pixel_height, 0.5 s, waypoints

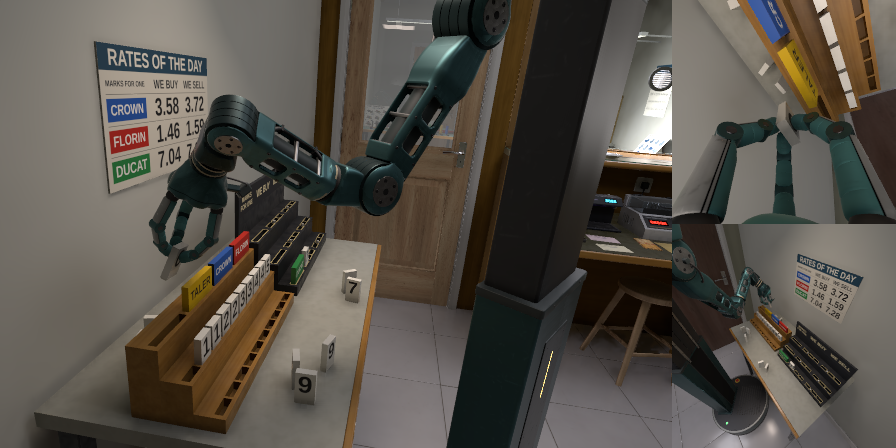R -244 275 651, -36 93 -5, 34 8 -94, 11, tips 0 -12 150, 16 9 152, -10 6 150. Base. Camera 503, 2 31 95, 100 -7 0

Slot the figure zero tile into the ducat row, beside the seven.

R220215240504505503489t500503499i489493494m505497497 B500500500
